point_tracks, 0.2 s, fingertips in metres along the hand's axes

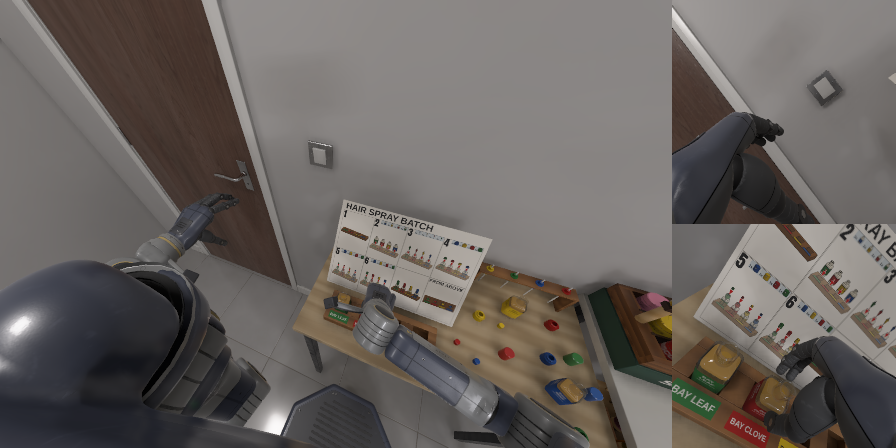R 97 242 650, -1 64 77, 35 -72 60, 46, tips 15 17 124, 24 77 126, 6 77 125, -10 43 56, -22 42 51. L -286 -6 596, 27 -1 96, -27 96 9, 96, tips 15 12 123, 21 -106 124, 4 -106 125, -13 -107 122, -28 -104 102. Base. Camera 731, 0 -67 -74
0: (374.5, 289.0, 0.558)
1: (365.3, 317.2, 0.631)
2: (371.2, 295.8, 0.670)
3 thumb: (0.015, 0.017, 0.124)
4 index: (0.024, 0.077, 0.126)
5 middle: (0.006, 0.077, 0.125)
6 ring: (-0.010, 0.043, 0.056)
7 little: (-0.022, 0.042, 0.051)
10: (186.4, 221.1, 0.480)
11: (222.5, 241.6, 0.601)
12: (232.3, 199.7, 0.591)
13 thumb: (0.015, 0.012, 0.123)
14 index: (0.021, -0.106, 0.124)
15 middle: (0.004, -0.106, 0.125)
16 ring: (-0.013, -0.107, 0.122)
17 little: (-0.028, -0.104, 0.102)
base: (0.000, 0.000, 0.000)

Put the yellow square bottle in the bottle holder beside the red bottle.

0: (381.7, 284.6, 0.538)
1: (370.9, 318.6, 0.603)
2: (377.9, 288.8, 0.657)
3 thumb: (0.015, 0.004, 0.124)
4 index: (0.024, 0.089, 0.126)
5 middle: (0.006, 0.089, 0.125)
6 ring: (-0.010, 0.041, 0.062)
7 little: (-0.021, 0.040, 0.056)
10: (186.6, 221.0, 0.480)
11: (222.6, 241.5, 0.601)
12: (232.5, 199.7, 0.591)
